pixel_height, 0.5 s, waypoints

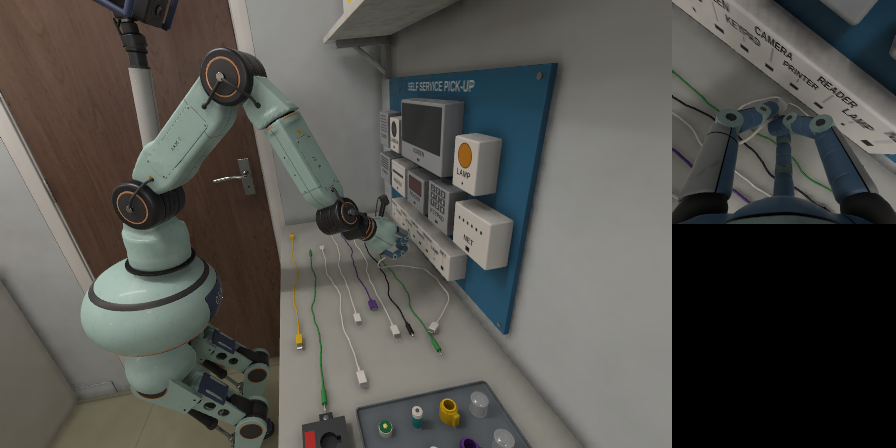R 148 418 738, 68 59 44, 43 17 -89, 7, tips 0 -16 147, -9 -6 129, -7 3 145. Base. Camera 539, -4 42 91, 100 9 0

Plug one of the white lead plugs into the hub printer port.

R405244119498499503498t500503498i500500500m501497499 B500500500
